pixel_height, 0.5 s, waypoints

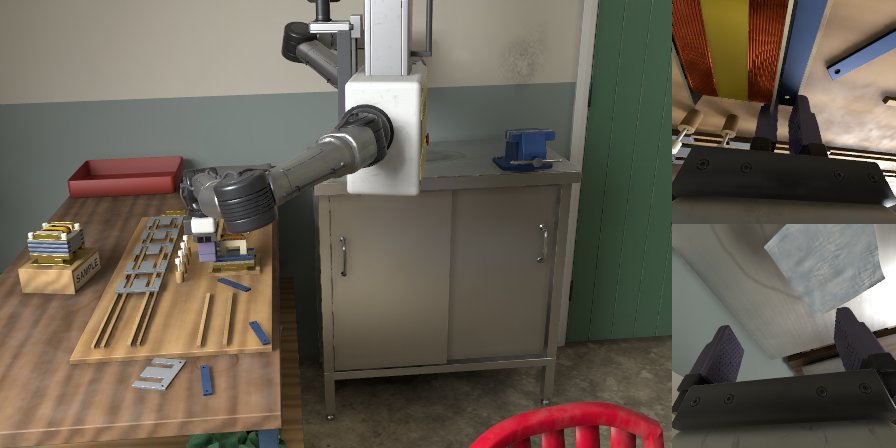R 176 421 2412, 0 100 0, -16 0 -99, 94. L -316 643 1558, 0 100 0, 9 0 -100, 15. Base. Camera 703, -1 35 94, 100 2 0

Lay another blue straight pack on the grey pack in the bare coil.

L208256053500500500540 B500500500
